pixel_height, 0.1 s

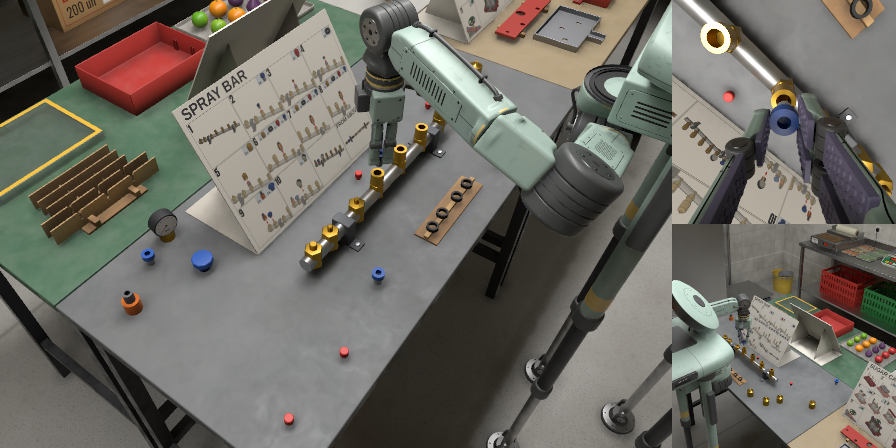R 81 685 793, 0 100 0, 16 0 -99, 21. Base. Camera 830, 0 75 67, 100 0 0

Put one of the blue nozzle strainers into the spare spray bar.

R378151139500500500496
